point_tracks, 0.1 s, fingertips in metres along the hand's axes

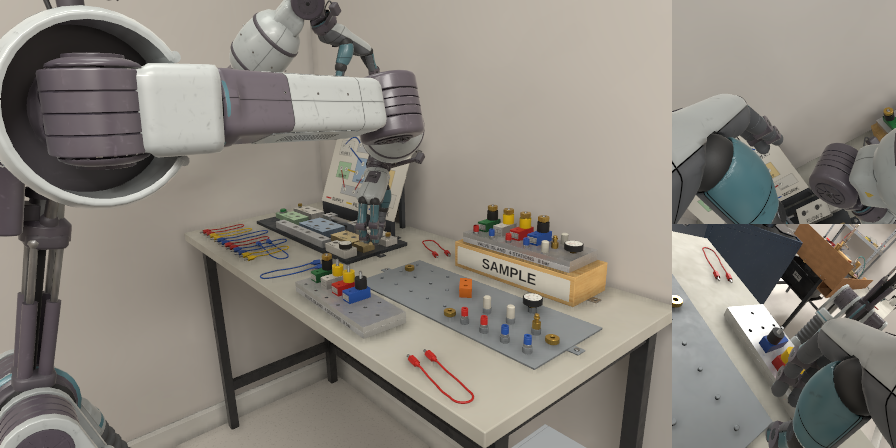R 99 26 1283, 2 97 26, -46 24 -86, 27, tips 22 34 153, 34 82 155, 9 82 155. L 53 -347 1307, 7 96 29, -78 23 -58, 119, tips 22 14 152, 30 -130 154, 6 -130 154. Camera 1372, -7 -96 -29
0: (374.0, 187.0, 1.252)
1: (377.4, 231.0, 1.304)
2: (370.1, 235.7, 1.263)
3 thumb: (0.022, 0.034, 0.153)
4 index: (0.034, 0.082, 0.155)
5 middle: (0.009, 0.082, 0.155)
10: (352.7, 40.2, 1.273)
11: (334.5, 91.3, 1.267)
12: (375.3, 87.2, 1.347)
13 thumb: (0.022, 0.014, 0.152)
14 index: (0.030, -0.130, 0.154)
15 middle: (0.006, -0.130, 0.154)

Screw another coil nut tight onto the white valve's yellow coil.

0: (383.6, 186.2, 1.263)
1: (385.0, 229.9, 1.315)
2: (386.6, 234.8, 1.270)
10: (352.7, 39.9, 1.272)
11: (334.5, 91.1, 1.266)
12: (375.3, 86.9, 1.346)
